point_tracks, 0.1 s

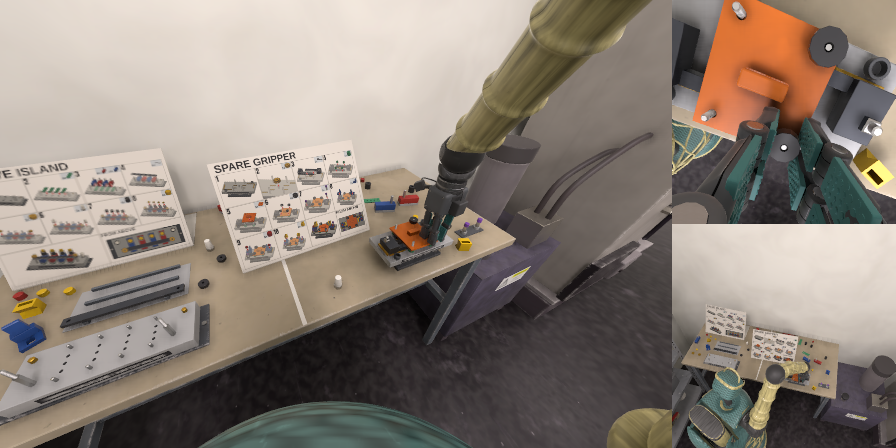R 269 27 624, 0 78 62, 87 -30 38, 21. Base. Camera 502, 0 -78 -63
0: (444.9, 195.9, 0.549)
1: (426.5, 235.1, 0.616)
2: (436.8, 230.5, 0.631)
base: (0.000, 0.000, 0.000)

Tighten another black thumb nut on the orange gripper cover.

0: (444.4, 196.2, 0.550)
1: (428.8, 234.2, 0.621)
2: (433.9, 231.9, 0.628)
